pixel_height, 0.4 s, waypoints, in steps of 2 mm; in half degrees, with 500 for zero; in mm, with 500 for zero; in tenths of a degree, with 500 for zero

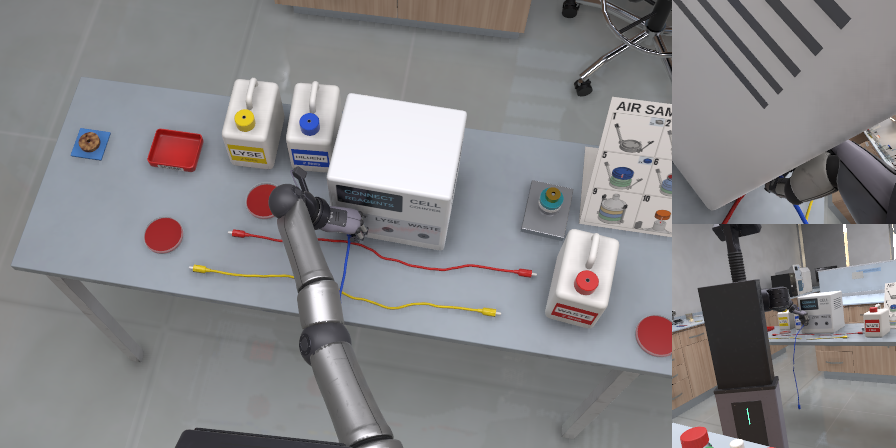R -57 1612 734, 11 99 8, 99 -10 -11, 9, tips 11 26 105, 21 48 107, 3 48 106, -10 43 101. Base. Camera 2538, -5 91 42, 100 6 0

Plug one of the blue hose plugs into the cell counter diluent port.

R351226463500499500491t505527489i496483493m501490495r500498499 B500500500
